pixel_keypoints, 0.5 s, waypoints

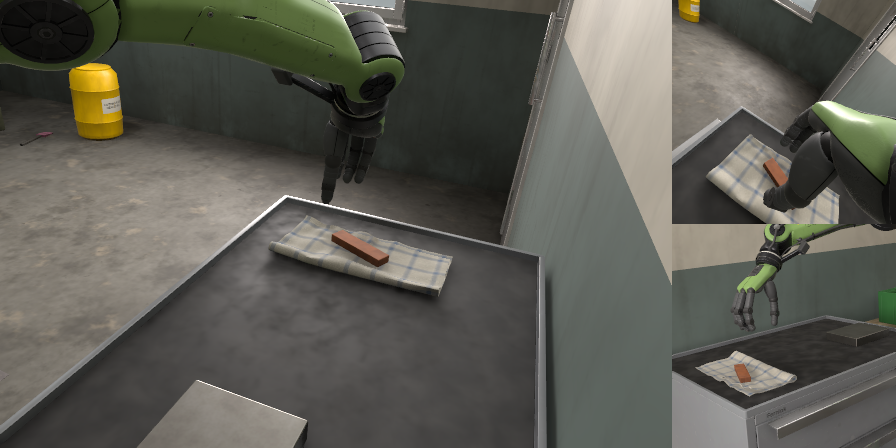R -2 -58 690, -21 83 52, 24 -47 85, 59, tips 15 10 124, 21 84 125, 4 84 125, -13 84 121. Camera 391, 8 -89 -46

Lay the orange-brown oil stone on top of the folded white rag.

R512301483485448480496410488t500498500i500501500m500502500r500501500
